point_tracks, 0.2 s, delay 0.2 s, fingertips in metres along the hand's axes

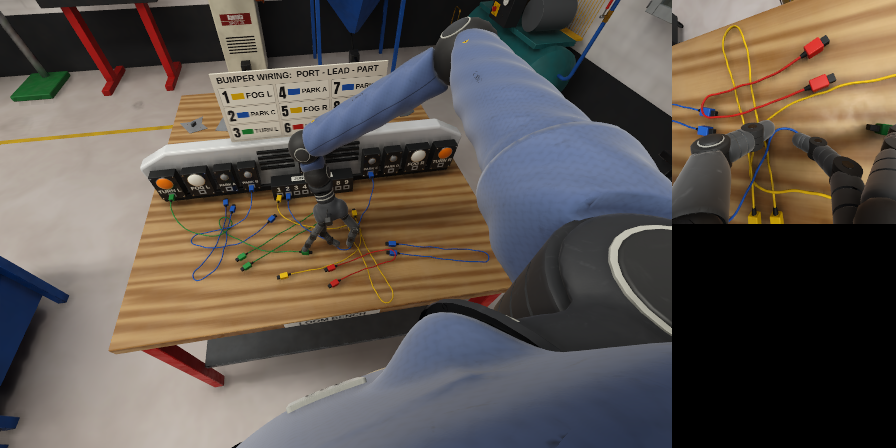R 22 64 1010, 29 80 53, -95 20 23, 77, tips 0 -24 176, 15 129 153, -15 23 178. Base. Head -30 53. Camera 1752, 0 -60 -80
0: (330.7, 213.1, 0.947)
1: (355.1, 239.3, 0.999)
2: (327.8, 244.5, 1.021)
3 thumb: (0.000, -0.024, 0.176)
4 index: (0.015, 0.129, 0.153)
5 middle: (-0.015, 0.023, 0.178)
base: (0.000, 0.000, 0.000)
head: (-0.532, 0.918)

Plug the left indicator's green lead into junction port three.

0: (330.3, 213.7, 0.943)
1: (355.1, 238.8, 0.999)
2: (327.7, 243.6, 1.024)
4 index: (0.015, 0.131, 0.151)
5 middle: (-0.015, 0.022, 0.178)
